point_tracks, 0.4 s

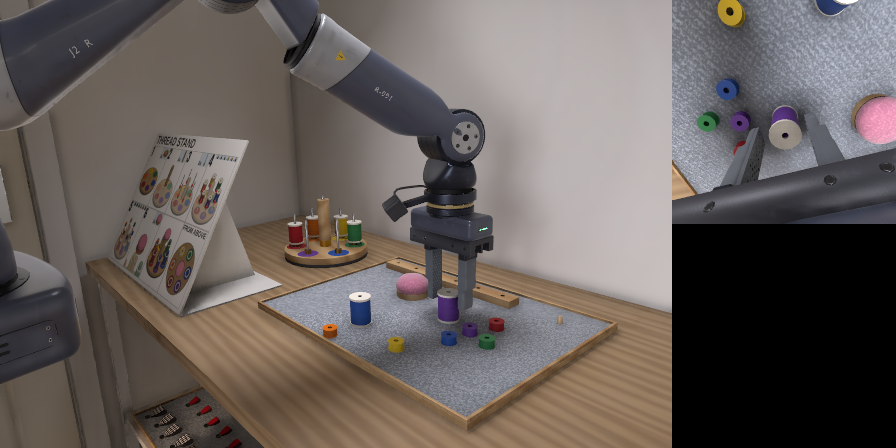R 162 100 730, 5 97 25, -58 -17 79, 46. Base. Camera 333, -5 -97 -25
0: (449.1, 211.2, 0.701)
1: (466.9, 300.0, 0.704)
2: (431.8, 287.1, 0.756)
base: (0.000, 0.000, 0.000)

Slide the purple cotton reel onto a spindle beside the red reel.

0: (448.0, 211.0, 0.702)
1: (465.8, 299.6, 0.706)
2: (430.8, 286.7, 0.758)
